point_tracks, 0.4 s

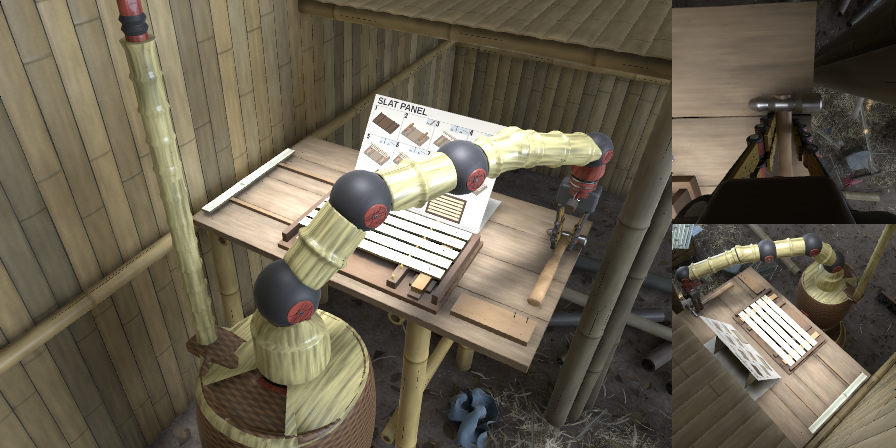R 606 46 1425, 0 80 60, 84 32 -43, 24. Base. Camera 1713, -2 -80 -61
0: (574.5, 203.4, 1.353)
1: (554.0, 237.5, 1.435)
2: (570.8, 243.0, 1.416)
base: (0.000, 0.000, 0.000)

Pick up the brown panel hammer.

0: (577.4, 194.2, 1.333)
1: (560.4, 230.5, 1.411)
2: (568.4, 233.1, 1.402)
